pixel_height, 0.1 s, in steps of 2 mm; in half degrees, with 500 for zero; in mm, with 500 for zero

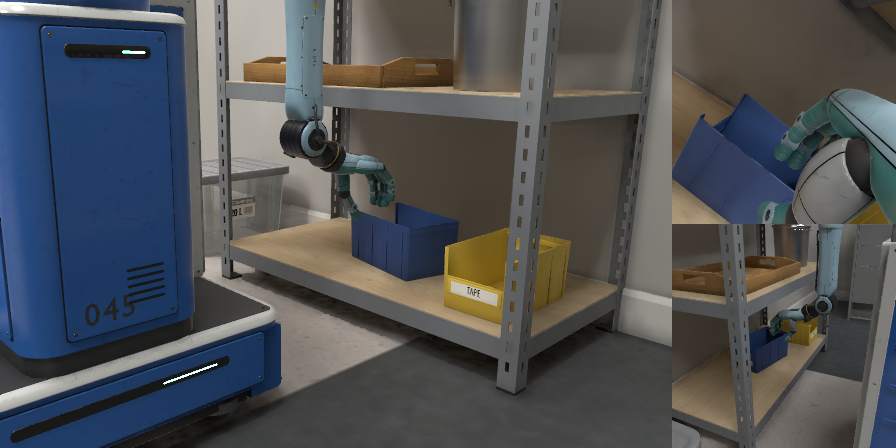R 74 312 1449, 27 93 25, 70 -37 62, 46, tips 17 23 148, 25 87 149, 5 87 149, -15 83 144, -33 88 130. Camera 570, 0 24 97, 100 -2 0

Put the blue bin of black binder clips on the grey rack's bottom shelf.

R346199138500500500520t500489500i500511500m500511500r500513500l501509500
